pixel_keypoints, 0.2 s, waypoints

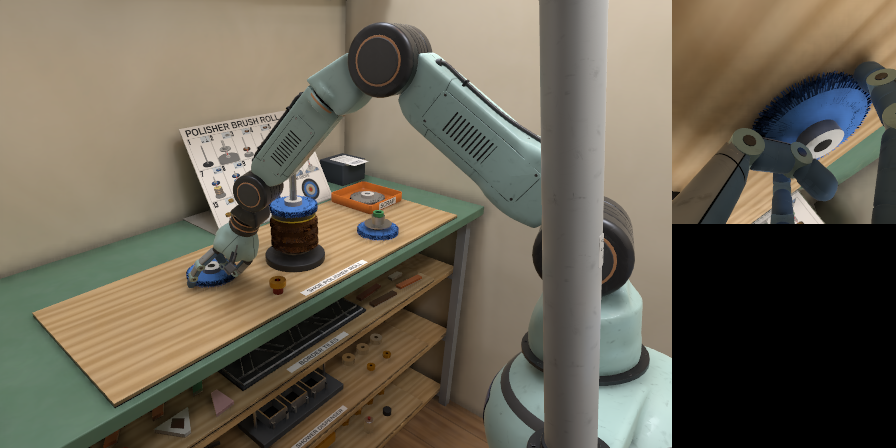R -245 116 1048, -40 73 55, -79 -58 21, 93, tips 0 26 96, 60 32 150, -61 33 150. Base. Camera 535, 0 -92 -40

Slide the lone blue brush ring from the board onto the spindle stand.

R401510495402591497369550494t500500500i485496502m515496502 B500500500
